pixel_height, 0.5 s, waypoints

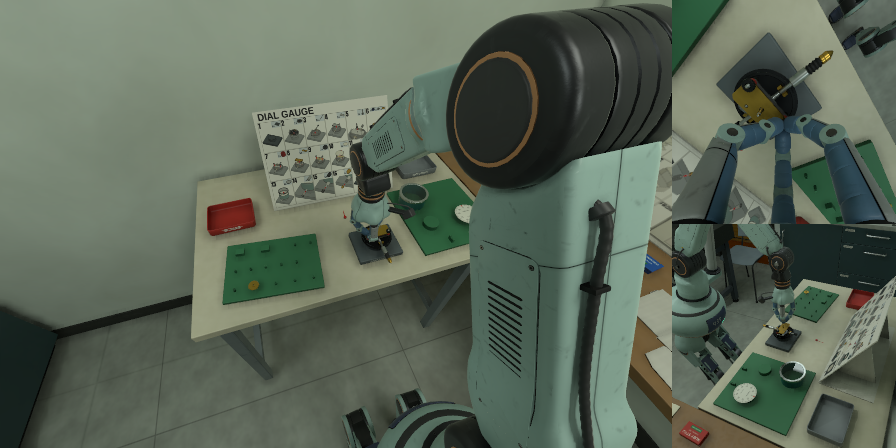R 89 564 444, 7 100 5, -78 9 -62, 2, tips 0 -9 145, 8 3 146, -9 4 144. Base. Head -17 50. Camera 649, 0 77 64, 100 0 0

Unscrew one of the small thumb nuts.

R368232083495439497515t500492502i507505501m494505502 B500500500 E500499
